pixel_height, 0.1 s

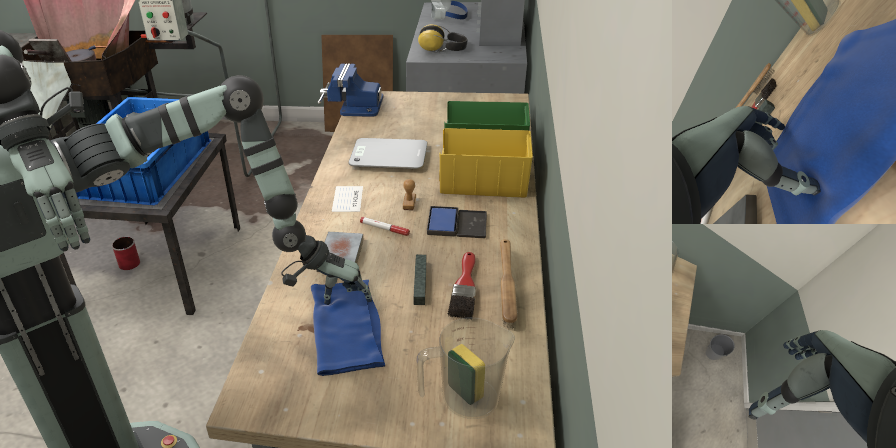R -398 487 744, 0 100 0, 55 0 -83, 81, tips 13 -10 103, 18 89 104, 3 90 105, -11 90 102. L -37 961 1093, 13 99 -2, -98 14 12, 57, tips 14 11 102, 13 -81 105, 6 -37 62, -8 -34 55. Camera 980, -4 57 82, 100 7 0

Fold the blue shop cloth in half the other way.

R071221492500500500500 L351299017500500499489t502489501i500500500m500500500r500500499
